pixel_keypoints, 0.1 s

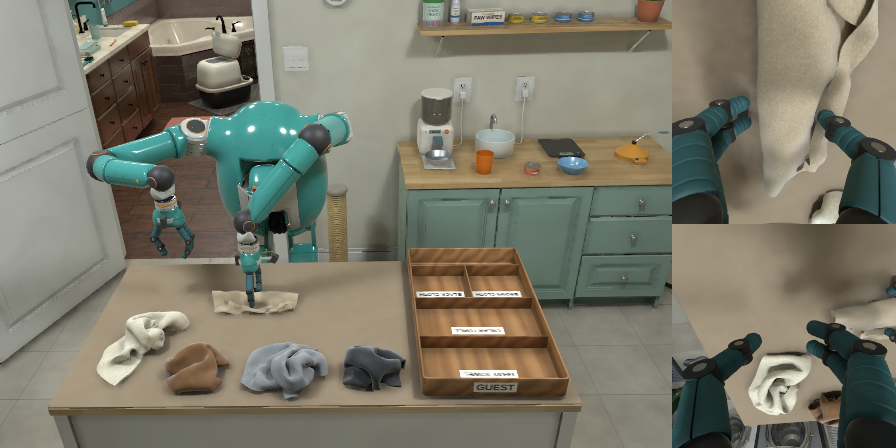R -470 80 1793, 3 88 48, 99 2 -10, 47, tips 0 -33 146, 12 31 147, -12 32 147. L -244 208 1817, 3 91 41, 1 41 -91, 70, tips 0 44 146, 12 -43 147, -12 -43 146. Base. Camera 1878, -3 -87 -48

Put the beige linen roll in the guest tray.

R332485500327539500352540500t500500500i500500500m500501500 L414551501415617499419591503t500500500i500500500m500500500 B500500500
